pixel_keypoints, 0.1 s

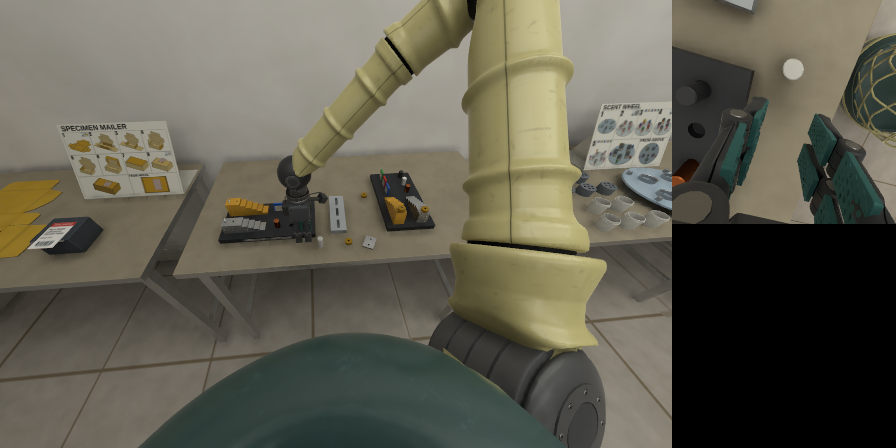R -107 26 741, 0 68 73, 8 73 -68, 40. Base. Head -28 47. Camera 653, 0 -68 -73

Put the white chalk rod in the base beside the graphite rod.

R478471521480502518480521519 B500500500 E500500
